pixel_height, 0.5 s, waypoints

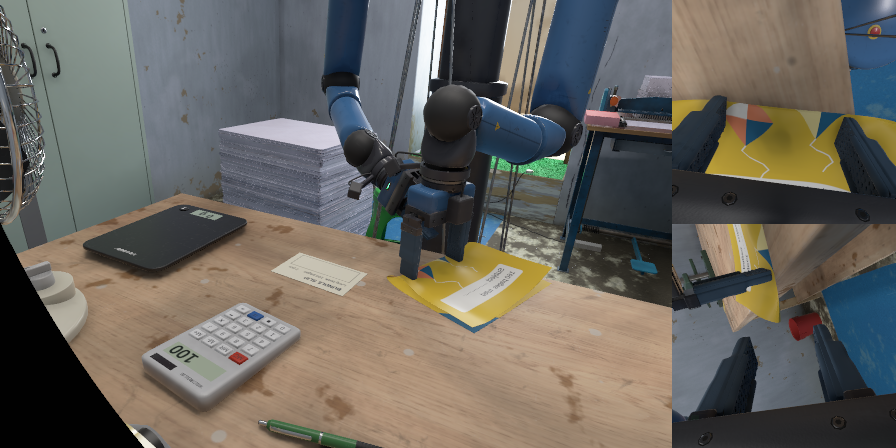R 189 296 728, 58 41 -70, -26 91 32, 50. L 160 311 604, 0 100 0, 81 0 59, 94. Camera 325, 1 39 92, 100 -3 0

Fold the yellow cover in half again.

R460243009500500500500 L432263007500499501501
